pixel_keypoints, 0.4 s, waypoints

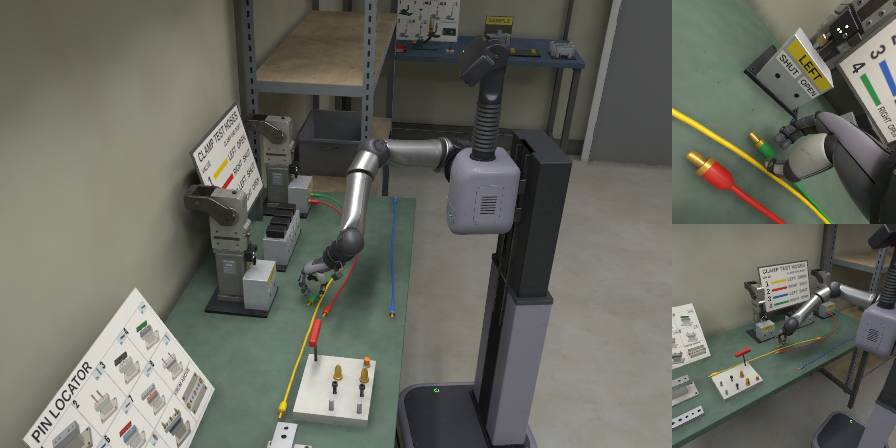R -61 186 1776, -2 87 49, -93 -20 32, 23, tips 12 21 104, 20 57 105, 5 57 106, -9 34 55. Base. Camera 1893, 1 -88 -48

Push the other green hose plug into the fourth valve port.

R477553504484612504469606504t500500500m500499500r500500500 B500500500
